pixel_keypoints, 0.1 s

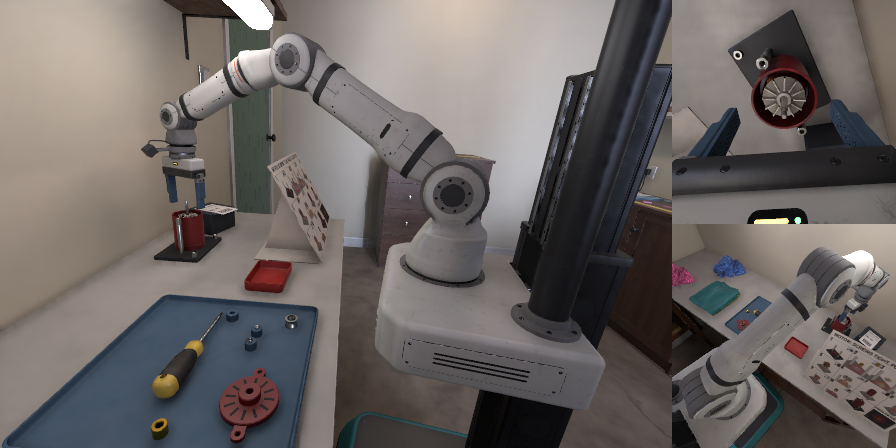R -418 -64 875, -6 95 32, -90 -19 39, 96. Base. Camera 1164, 6 -95 -31

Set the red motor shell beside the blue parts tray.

R347406504
